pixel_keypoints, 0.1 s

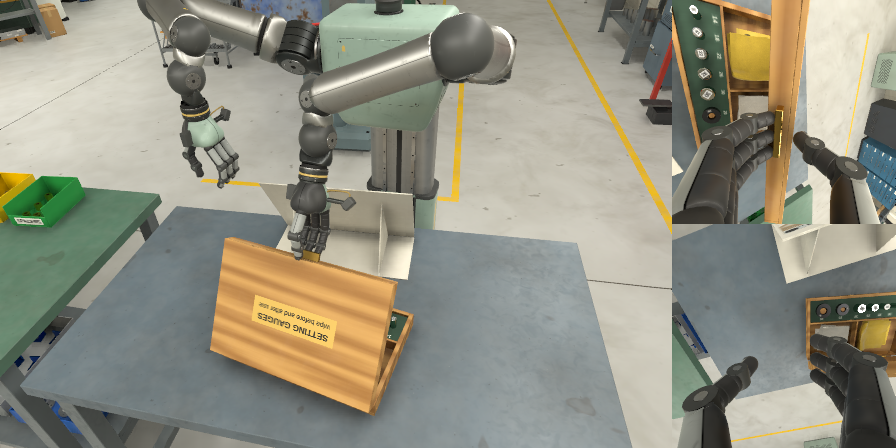R -293 -119 1078, 6 79 61, 90 21 -37, 60, tips 0 -39 145, 23 38 147, 0 38 147, -23 38 146. L -68 54 956, -14 96 22, -41 15 -90, 21, tips 0 20 144, 23 -19 147, 0 -19 146, -23 -19 147. Base. Camera 919, -7 -79 -61

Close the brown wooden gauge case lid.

R364355500362420501391429499t500500500i500500500m500500500r500500500 L477453512464539506475533511t500501500i500500500r500500500 B500500500
